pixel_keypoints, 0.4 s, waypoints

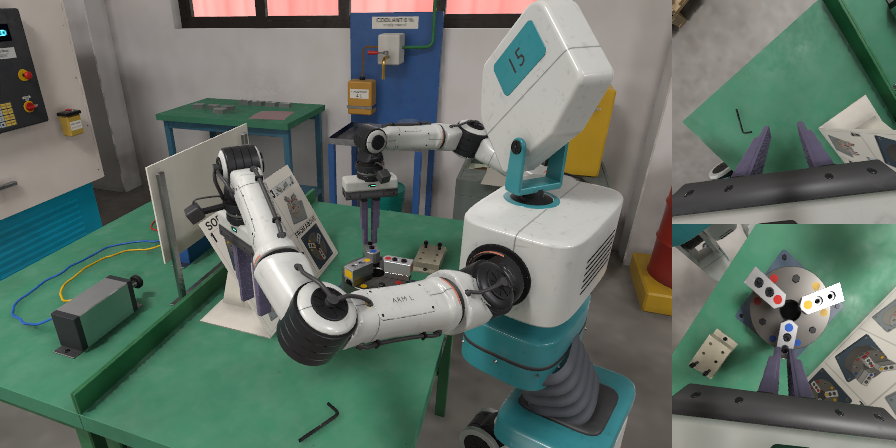R 86 36 1242, 2 91 42, -99 9 -15, 12. L -147 139 884, 2 90 43, -63 -32 71, 50. Base. Camera 697, -2 -91 -42

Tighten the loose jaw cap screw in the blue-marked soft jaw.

R533455501536520500529521502 L413525501410600501429625501 B500500500
